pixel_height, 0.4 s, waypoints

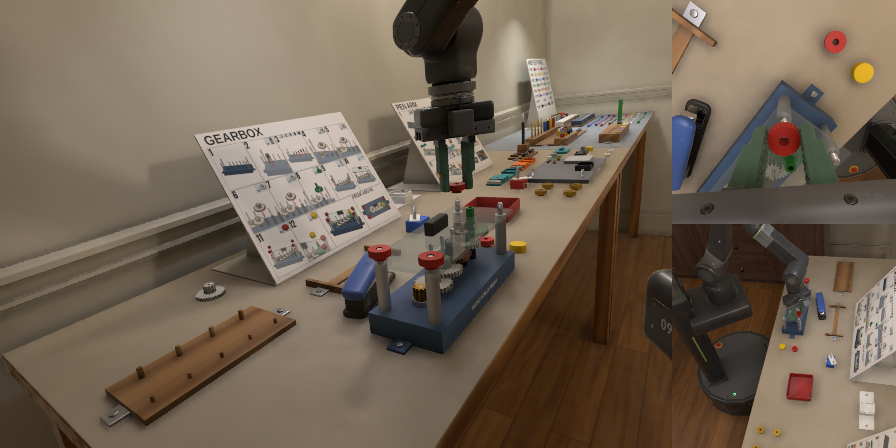R 176 145 657, 0 100 0, 100 0 7, 26. Base. Camera 287, -3 28 96, 99 12 0

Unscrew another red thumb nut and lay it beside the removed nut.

R455166157500591500490
